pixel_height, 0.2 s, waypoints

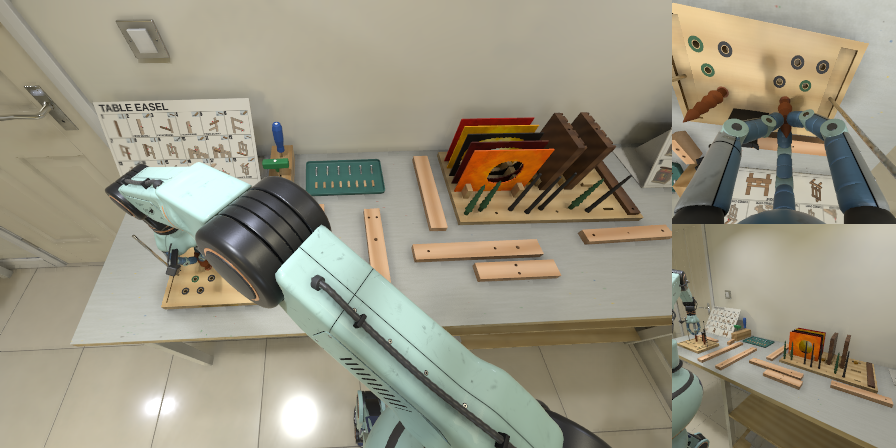R -341 641 323, -1 100 1, -95 -1 30, 7, tips 0 -9 146, 10 7 146, -11 7 146. Base. Camera 742, 0 84 55, 100 0 0

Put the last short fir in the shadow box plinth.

R198255098500500500493t500512494i478492487m521490487 B500500500
